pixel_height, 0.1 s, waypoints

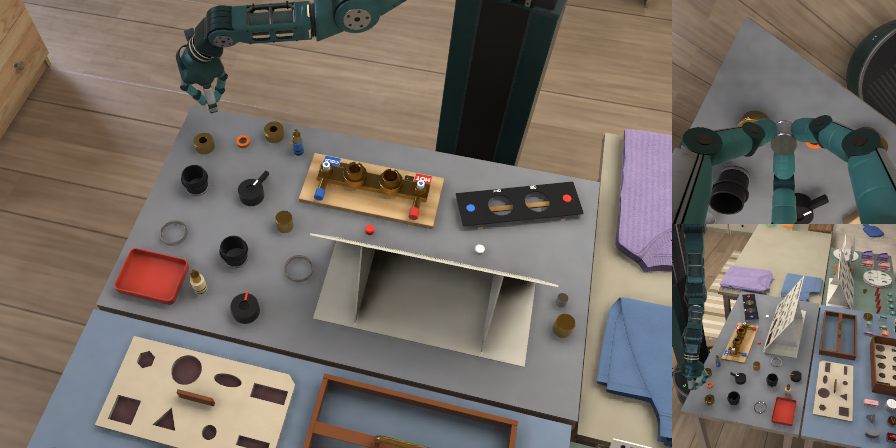R -327 1220 1086, 0 100 0, 98 0 -19, 16, tips 0 -16 152, 14 8 152, -15 9 152. Base. Camera 1321, -3 85 53, 100 3 0

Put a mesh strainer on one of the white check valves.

R212101102500500500485t500508497i489494494m510494495
